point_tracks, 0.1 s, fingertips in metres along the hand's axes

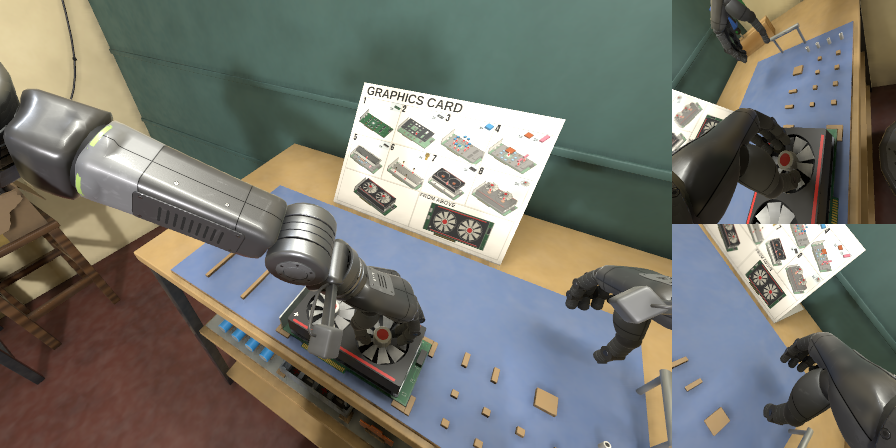R 346 140 421, 2 74 68, 14 -67 73, 63, tips 15 8 125, 21 85 126, 4 86 126, -12 86 122, -27 88 109. L 72 169 465, 2 73 68, -100 6 -4, 38, tips 15 -20 124, 21 -73 125, 4 -74 126, -12 -74 122, -27 -75 109. Base. Camera 516, -2 -74 -68
0: (647.7, 269.6, 0.340)
1: (603.8, 355.2, 0.391)
2: (575.7, 299.5, 0.451)
3 thumb: (0.015, 0.008, 0.125)
4 index: (0.021, 0.085, 0.126)
5 middle: (0.004, 0.086, 0.126)
6 ring: (-0.012, 0.086, 0.122)
7 little: (-0.027, 0.088, 0.109)
10: (391.3, 288.0, 0.384)
11: (363.8, 336.7, 0.464)
12: (402.0, 333.6, 0.466)
13 thumb: (0.015, -0.020, 0.124)
14 index: (0.021, -0.073, 0.125)
15 middle: (0.004, -0.074, 0.126)
16 ring: (-0.012, -0.074, 0.122)
17 little: (-0.027, -0.075, 0.109)
base: (0.000, 0.000, 0.000)

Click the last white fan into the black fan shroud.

0: (647.6, 269.5, 0.340)
1: (603.8, 355.1, 0.391)
2: (575.7, 299.4, 0.451)
3 thumb: (0.016, 0.007, 0.125)
4 index: (0.021, 0.086, 0.126)
6 ring: (-0.012, 0.085, 0.121)
7 little: (-0.027, 0.088, 0.110)
10: (392.1, 284.2, 0.378)
11: (363.9, 334.2, 0.458)
12: (402.9, 331.0, 0.460)
17 little: (-0.028, -0.075, 0.109)
